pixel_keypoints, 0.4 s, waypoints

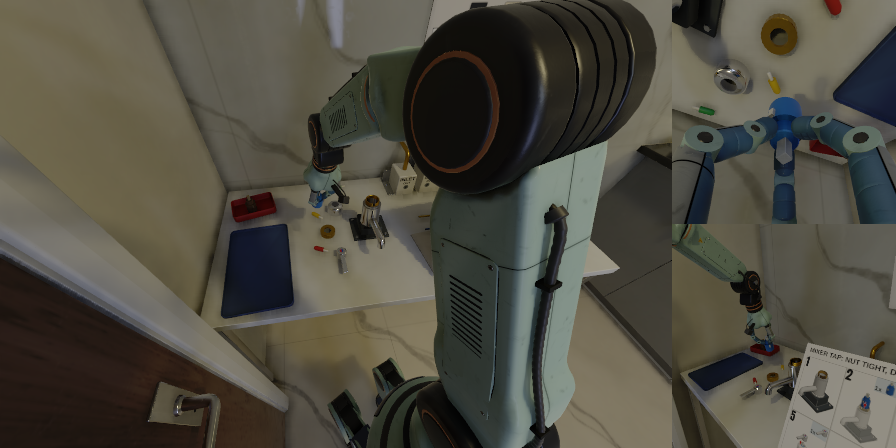R -50 -83 698, -16 39 91, -98 3 -18, 16, tips 0 -14 145, 13 8 145, -16 10 146. Base. Camera 632, 0 -67 -74

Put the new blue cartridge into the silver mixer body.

R514395473516445463503434485t500530479i465482470m537476465 B500500500
